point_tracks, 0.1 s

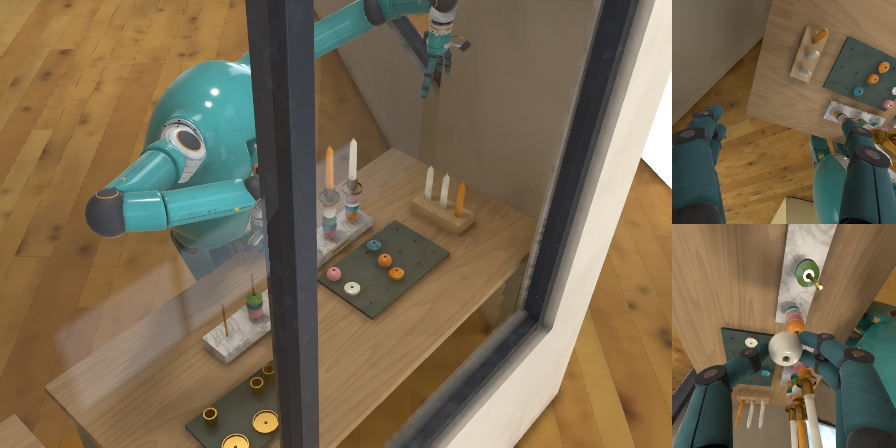R -136 68 1728, 12 58 81, -87 -33 37, 29, tips 0 -23 145, 12 24 147, -12 23 146. L 269 -393 2000, -1 75 66, -44 59 -68, 126, tips 0 75 145, 12 -74 147, -12 -74 147. Base. Camera 1432, 1 -75 -67
0: (267.0, 222.5, 1.631)
1: (285.9, 255.6, 1.719)
2: (268.3, 248.3, 1.737)
3: (0.000, -0.023, 0.145)
4: (0.012, 0.024, 0.147)
5: (-0.012, 0.023, 0.146)
10: (438.3, 38.5, 1.920)
11: (424.2, 91.4, 1.950)
12: (442.8, 66.7, 2.049)
13: (0.000, 0.075, 0.145)
14: (0.012, -0.074, 0.147)
15: (-0.012, -0.074, 0.147)
base: (0.000, 0.000, 0.000)

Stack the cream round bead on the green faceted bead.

0: (252.7, 224.5, 1.616)
1: (268.4, 255.7, 1.709)
2: (255.3, 251.6, 1.719)
3: (0.000, -0.015, 0.143)
4: (0.012, 0.017, 0.145)
5: (-0.012, 0.016, 0.145)
10: (438.3, 38.5, 1.920)
11: (424.2, 91.5, 1.951)
12: (442.8, 66.6, 2.049)
